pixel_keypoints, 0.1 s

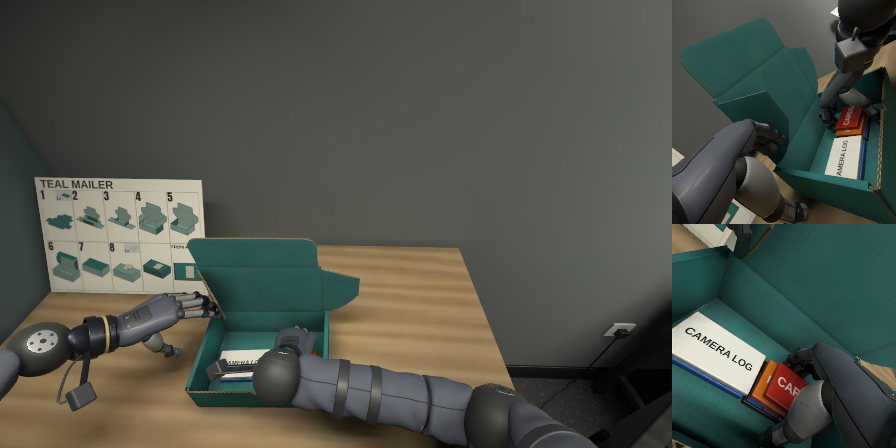R -98 299 650, 0 76 65, 0 -65 76, 88, tips 15 -5 124, 21 98 125, 4 99 125, -12 98 122, -27 98 106. L -277 214 601, 32 52 79, -69 70 -18, 81, tips 15 1 124, 22 -98 125, 3 -92 125, -12 -95 122, -28 -96 106. Base. Camera 1522, 0 -77 -64

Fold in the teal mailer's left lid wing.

R448667515451748515457678508t503505501i500500500m501503501r500500500l500501500 L316634503343691502384628507t500500500i499500500m501497500r500501500l500500500
